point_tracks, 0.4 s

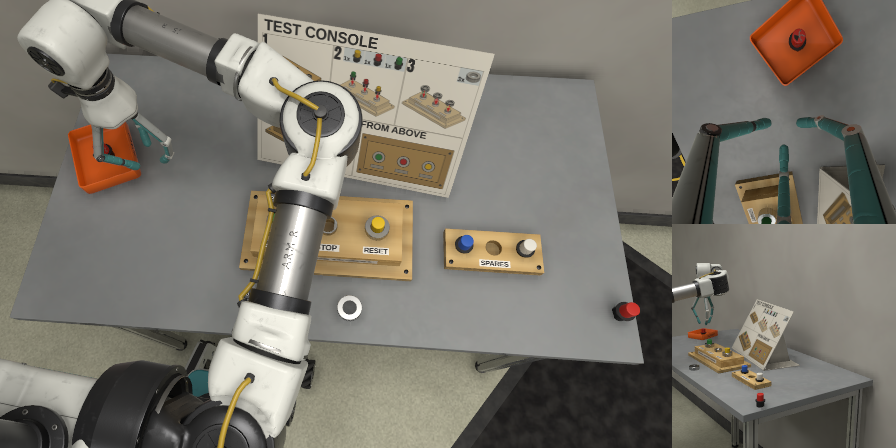R -357 -131 860, 0 36 93, 71 -66 26, 44, tips 0 -29 200, 25 14 200, -24 14 200. Base. Camera 871, 0 -38 -93
0: (119.5, 117.2, 0.748)
1: (133.4, 164.6, 0.852)
2: (161.0, 143.6, 0.868)
3: (0.000, -0.029, 0.200)
4: (0.025, 0.014, 0.200)
5: (-0.024, 0.014, 0.200)
base: (0.000, 0.000, 0.000)

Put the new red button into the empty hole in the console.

0: (185.4, 143.9, 0.731)
1: (190.5, 187.7, 0.836)
2: (220.4, 169.2, 0.850)
3: (0.000, -0.029, 0.199)
5: (-0.024, 0.014, 0.199)
